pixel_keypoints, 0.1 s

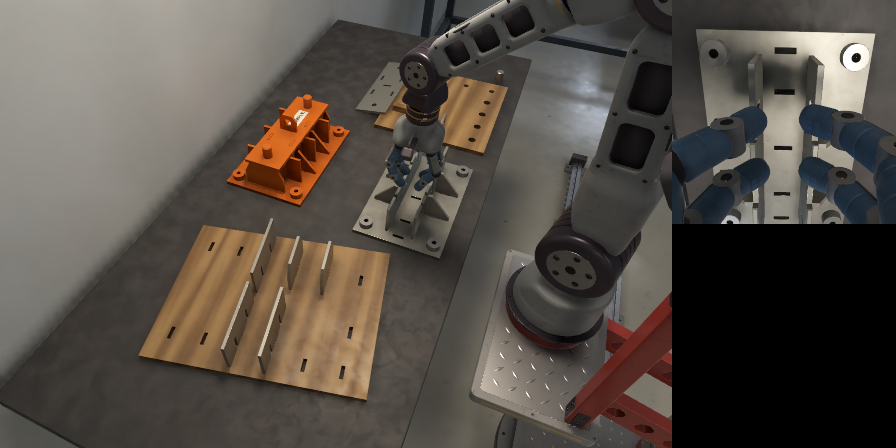R 155 -96 997, 0 65 76, -93 -27 24, 18, tips 18 -17 146, 18 17 146, -18 17 147, -18 -17 146. Base. Camera 840, 0 -66 -75

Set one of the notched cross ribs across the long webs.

R562381471568455472546448473t500499500i500500500m500500500r500500500 B500500500
